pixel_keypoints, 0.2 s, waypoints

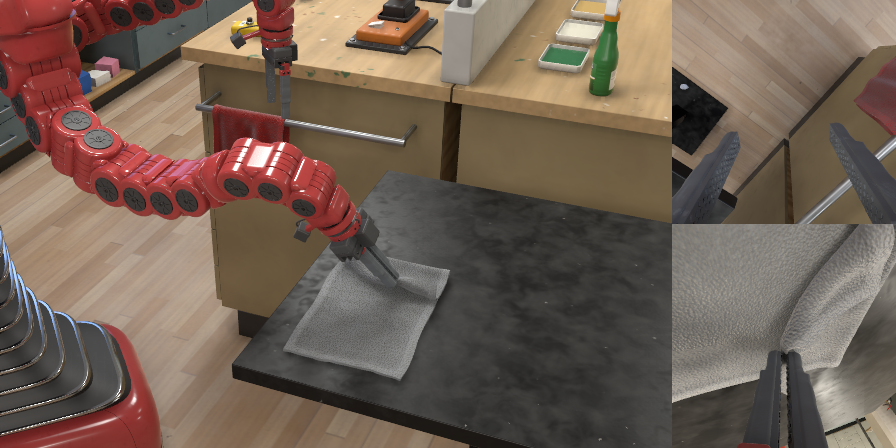R 92 91 1624, 56 62 54, 33 -77 55, 5. L -122 -253 2017, 0 86 51, -38 -47 79, 80. Camera 1702, 0 -86 -51

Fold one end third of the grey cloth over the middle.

R504549485545609492550586491 L440241500434308500450334500
